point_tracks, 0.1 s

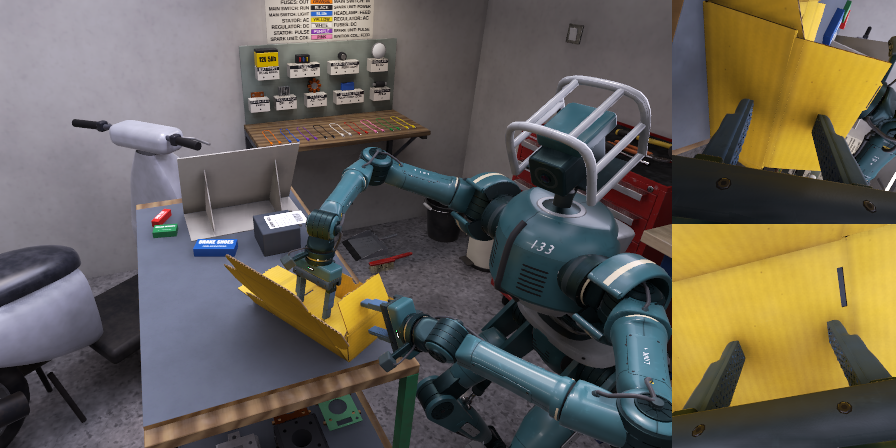R -54 194 1123, -12 92 36, -76 -32 57, 75. L 74 195 990, -57 -3 82, -28 -93 -23, 54. Base. Camera 1596, 1 -87 -49
0: (317.6, 259.5, 1.080)
1: (327.1, 313.4, 1.096)
2: (297.8, 296.5, 1.150)
10: (410.6, 328.6, 0.891)
11: (365.8, 300.3, 0.981)
12: (375.0, 331.8, 0.998)
base: (0.000, 0.000, 0.000)

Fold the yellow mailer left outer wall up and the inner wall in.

0: (317.0, 261.7, 1.084)
1: (326.8, 315.4, 1.100)
2: (297.6, 298.5, 1.155)
10: (405.8, 317.6, 0.895)
11: (361.0, 299.7, 0.990)
12: (374.3, 331.3, 0.999)
